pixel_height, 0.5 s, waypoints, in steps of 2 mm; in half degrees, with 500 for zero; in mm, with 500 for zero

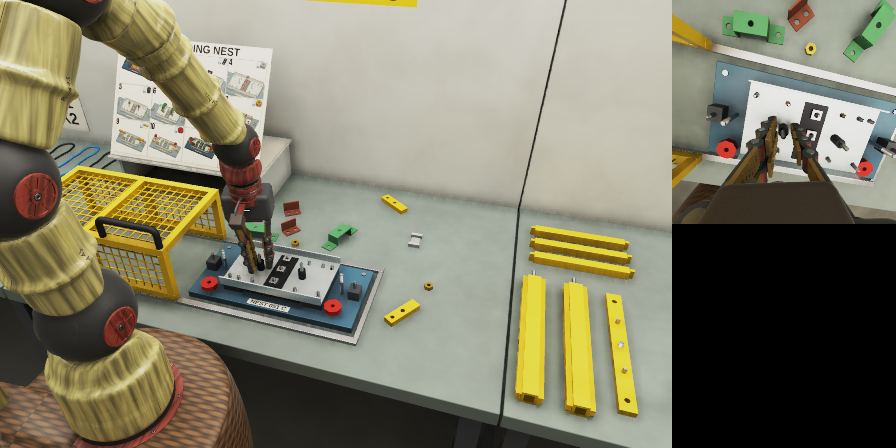R -173 719 845, 4 100 4, 100 -4 -5, 22. Camera 1603, -1 60 80, 100 2 0

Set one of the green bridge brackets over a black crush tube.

R259242464500502500502
